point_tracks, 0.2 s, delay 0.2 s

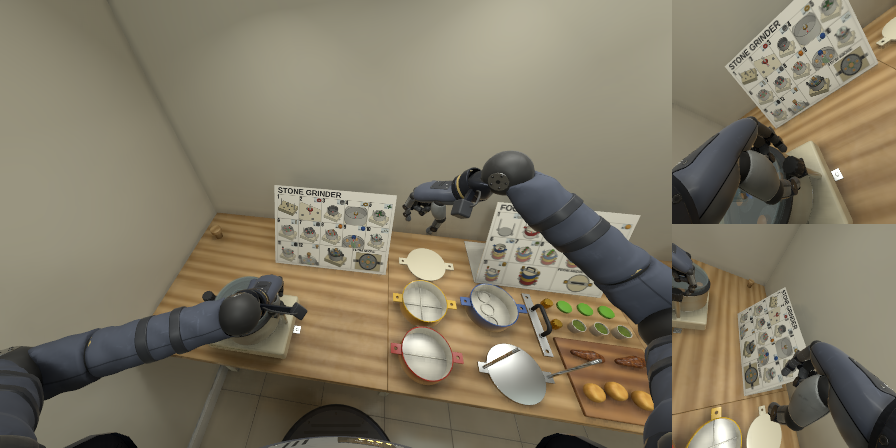R 200 -3 606, 0 66 75, -71 -53 47, 27, tips 14 18 124, 15 75 126, 6 44 74, -10 40 66, -22 39 60. L -153 209 664, 0 66 76, -4 75 -65, 25, tips 15 -19 125, 15 -74 126, 7 -44 74, -10 -40 66, -21 -39 60. Base. Head 0 49. Camera 830, 0 -66 -75
0: (432.2, 183.1, 0.516)
1: (426.4, 227.1, 0.595)
2: (409.7, 217.0, 0.617)
3: (0.014, 0.018, 0.124)
4: (0.015, 0.075, 0.126)
5: (0.006, 0.044, 0.074)
6: (-0.010, 0.040, 0.066)
7: (-0.022, 0.039, 0.060)
10: (268.1, 280.2, 0.573)
11: (275.7, 310.5, 0.649)
12: (278.9, 294.1, 0.679)
13: (0.015, -0.019, 0.125)
14: (0.015, -0.074, 0.126)
15: (0.007, -0.044, 0.074)
16: (-0.010, -0.040, 0.066)
17: (-0.021, -0.039, 0.060)
base: (0.000, 0.000, 0.000)
head: (0.001, 0.850)

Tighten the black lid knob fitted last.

0: (432.2, 183.1, 0.516)
1: (426.4, 227.1, 0.595)
2: (409.6, 216.9, 0.617)
3: (0.014, 0.017, 0.124)
6: (-0.010, 0.040, 0.065)
7: (-0.022, 0.040, 0.059)
10: (267.7, 278.4, 0.569)
11: (276.0, 309.5, 0.644)
12: (277.9, 293.0, 0.674)
17: (-0.021, -0.039, 0.059)
head: (-0.001, 0.848)
